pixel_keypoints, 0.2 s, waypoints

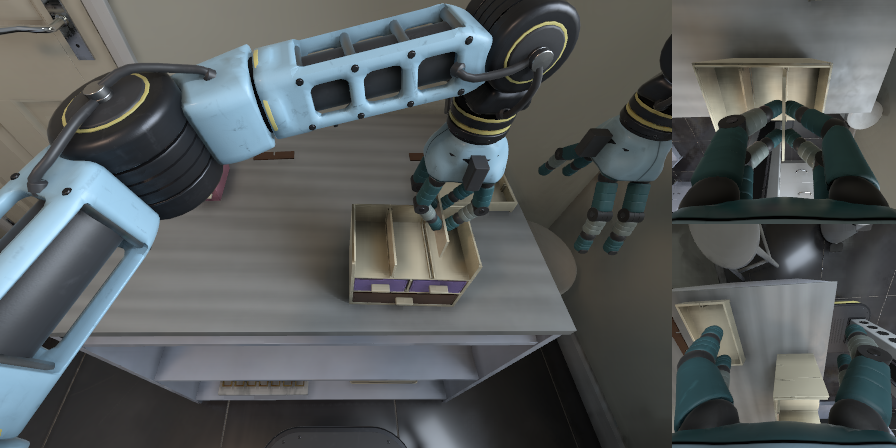R 343 -29 458, 0 60 80, -5 80 -60, 112, tips 19 -71 129, 19 71 129, -19 71 129, -19 -71 129. L 141 -17 430, 0 61 79, 100 3 -2, 0, tips 18 6 131, 19 -7 131, -19 -7 131, -19 6 131. Base. Head 0 53. Camera 526, 0 -60 -80

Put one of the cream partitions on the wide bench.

R799366500t500500500i500501499m500500500r500500500 L607354470590469476575469476t500488494i500520489m500518490r500481490 B500500500
